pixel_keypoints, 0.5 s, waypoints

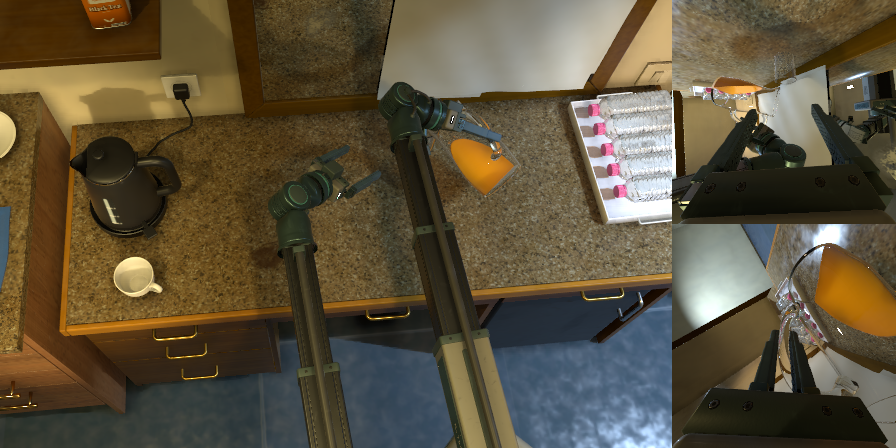R 342 -192 1594, 90 25 36, -32 -18 93, 14. L 52 -132 1572, 60 -38 71, -73 -63 28, 80. Camera 1586, 3 -42 -91

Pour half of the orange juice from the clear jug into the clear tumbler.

R607345502656370505651370497 L489438503506389503540431503
